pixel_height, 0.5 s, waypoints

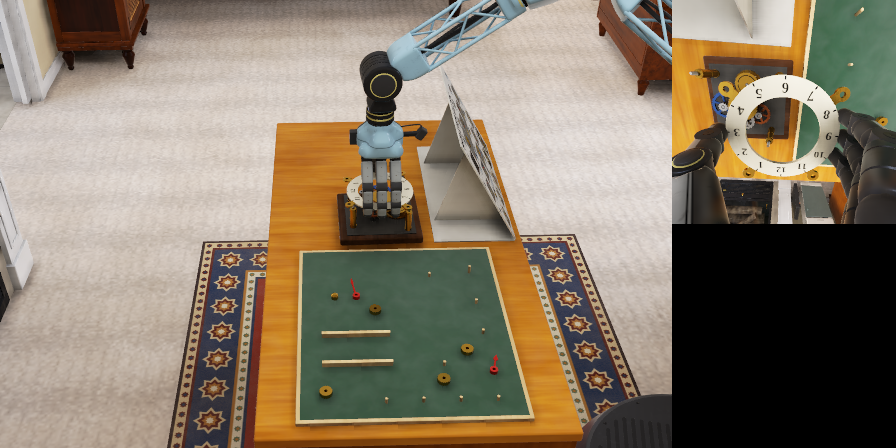R 87 1050 1504, 1 100 -1, 4 -1 -100, 146, tips 0 -87 176, 30 77 178, 0 82 179, -30 75 178. Camera 1205, -1 61 79, 100 1 0

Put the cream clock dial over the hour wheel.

R382172146501503501485t500508502i500496501m500497501r500494501
